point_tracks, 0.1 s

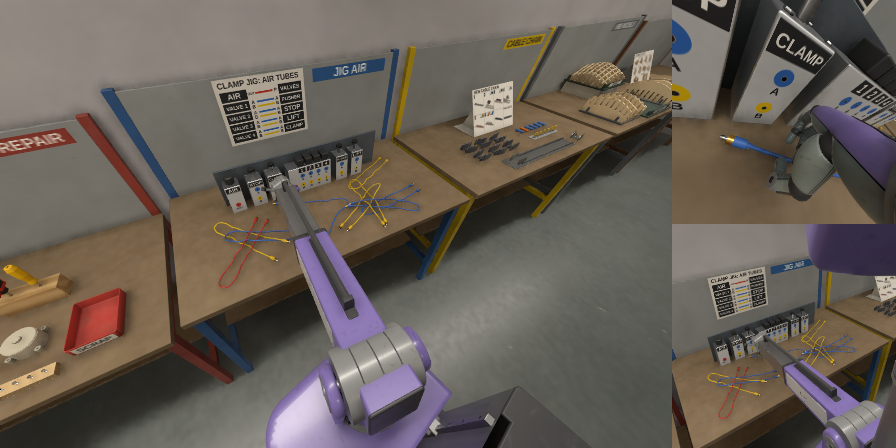R -239 -116 1226, -7 65 76, 15 -75 65, 9, tips 18 28 104, 18 67 105, 7 37 86, -9 31 78, -18 32 70. Base. Camera 838, 0 -68 -73
0: (285.8, 181.7, 1.135)
1: (287.0, 202.1, 1.217)
2: (288.6, 198.1, 1.236)
3: (0.018, 0.028, 0.104)
4: (0.018, 0.067, 0.105)
5: (0.007, 0.037, 0.086)
6: (-0.009, 0.031, 0.078)
7: (-0.018, 0.032, 0.070)
base: (0.000, 0.000, 0.000)

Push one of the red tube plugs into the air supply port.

0: (284.1, 184.6, 1.151)
1: (285.3, 204.5, 1.233)
2: (287.0, 200.6, 1.252)
4: (0.017, 0.068, 0.105)
5: (0.007, 0.037, 0.087)
6: (-0.009, 0.031, 0.077)
7: (-0.018, 0.033, 0.071)
